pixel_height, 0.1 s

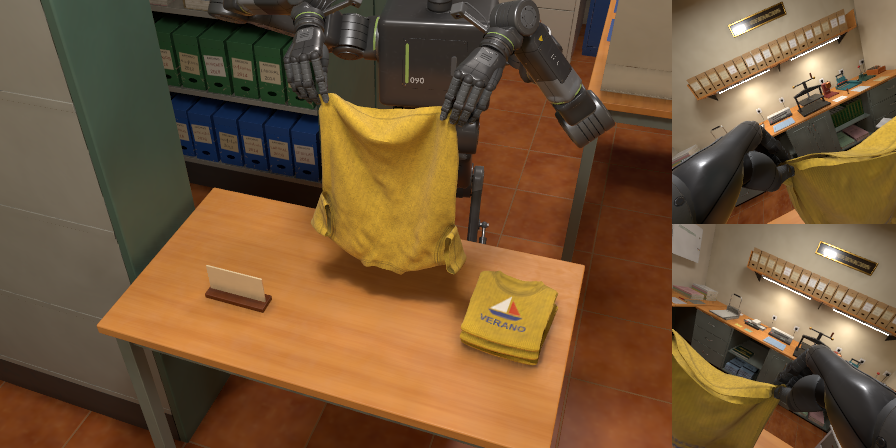R -61 713 1262, 17 88 -45, -25 -40 -88, 0, tips 16 42 125, 23 55 127, 3 47 126, -12 47 121, -28 49 109. L 176 713 1170, -42 87 -24, 36 41 84, 0, tips 16 -40 124, 22 -51 126, 3 -46 125, -13 -47 122, -27 -49 110. Base. Camera 1260, -3 64 77, 100 5 0

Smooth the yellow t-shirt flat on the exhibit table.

R319094547500501500500t506544472i496471486m502486492r500500500l500500500 L450114547500500500501t506456472i496528485m502512493r500499500l500500500
